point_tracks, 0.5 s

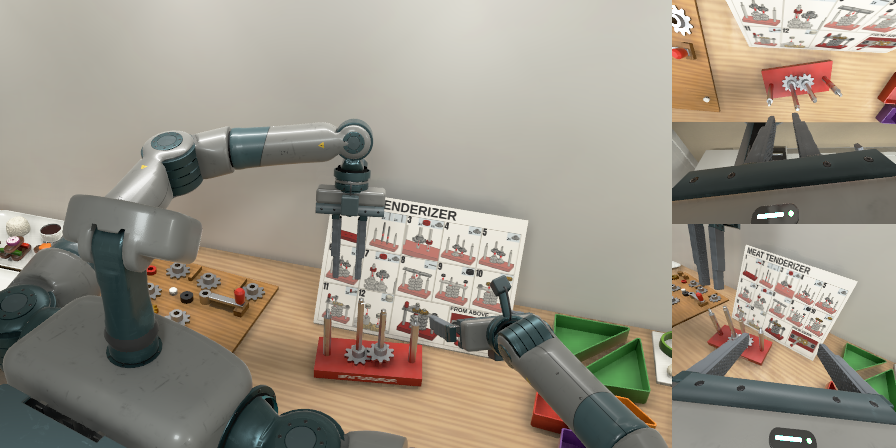R 246 174 1422, -15 -2 99, 99 -8 15, 128. L 21 92 1519, -5 96 26, 100 6 -5, 31. Base. Camera 1169, 2 -82 -57
0: (493.7, 328.7, 1.303)
1: (431.0, 322.3, 1.410)
2: (509.0, 314.6, 1.433)
10: (349.2, 210.6, 1.488)
11: (359.1, 271.2, 1.518)
12: (333.0, 269.6, 1.520)
base: (0.000, 0.000, 0.000)

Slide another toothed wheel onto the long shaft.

0: (493.6, 328.7, 1.303)
1: (431.0, 322.3, 1.411)
2: (509.0, 314.6, 1.433)
10: (288.4, 208.8, 1.524)
11: (299.7, 268.2, 1.553)
12: (274.1, 266.8, 1.554)
